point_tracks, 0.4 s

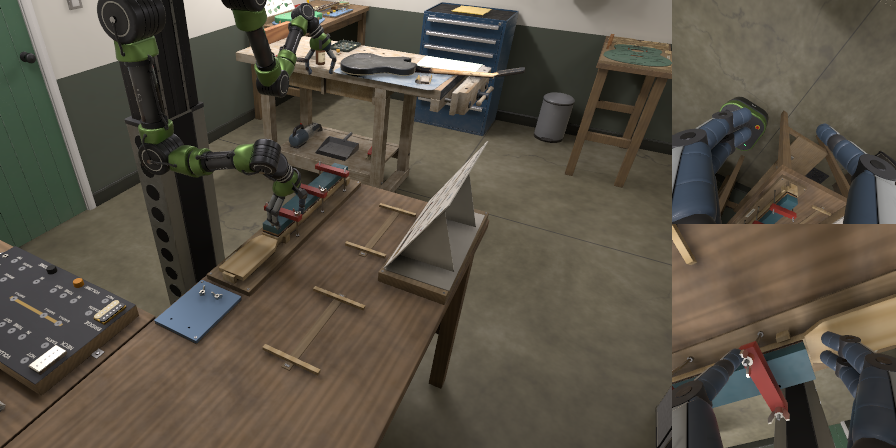R -143 -22 1441, -3 82 57, -69 40 -61, 85, tips 0 -54 145, 12 48 146, -12 48 147. L -67 -660 2067, -2 82 57, 100 1 3, 71, tips 0 45 145, 12 -43 146, -12 -44 146. Base. Camera 1787, 2 -82 -57
0: (285.9, 180.8, 1.373)
1: (299.9, 209.1, 1.473)
2: (273.7, 222.7, 1.409)
3: (0.000, -0.054, 0.145)
4: (0.012, 0.048, 0.146)
5: (-0.012, 0.048, 0.147)
10: (319.4, 40.4, 1.999)
11: (330.0, 69.5, 2.069)
12: (308.7, 69.2, 2.066)
13: (0.000, 0.045, 0.145)
14: (0.012, -0.043, 0.146)
15: (-0.012, -0.044, 0.146)
base: (0.000, 0.000, 0.000)

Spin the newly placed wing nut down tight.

0: (282.9, 182.3, 1.364)
1: (295.6, 211.6, 1.459)
2: (272.6, 223.4, 1.405)
3: (0.000, -0.044, 0.146)
10: (319.3, 40.3, 1.998)
11: (330.0, 69.4, 2.068)
12: (308.7, 69.1, 2.066)
13: (0.000, 0.046, 0.145)
15: (-0.012, -0.043, 0.146)
